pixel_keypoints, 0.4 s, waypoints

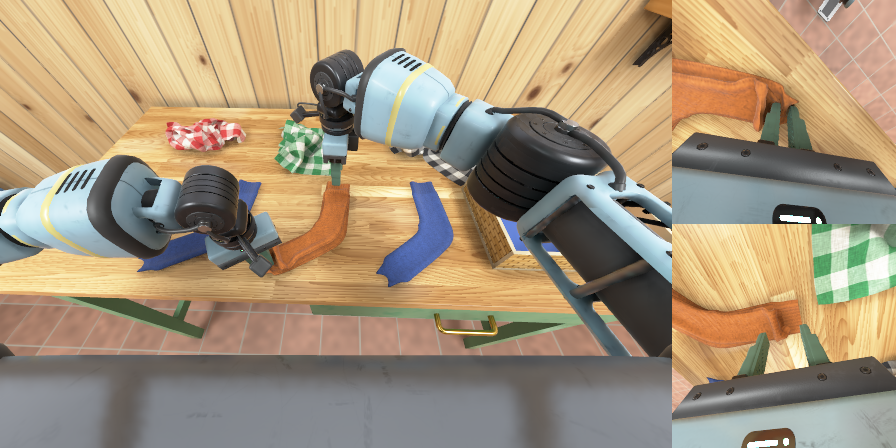R 3 -125 549, 0 58 82, 10 -81 57, 44. L -153 81 475, 8 54 84, -89 42 -19, 12. Base. Head 0 55. Camera 1249, 0 -57 -82

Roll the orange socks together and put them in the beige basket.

R500355500499436501502410500 L406513507424558507436551504 B500500500
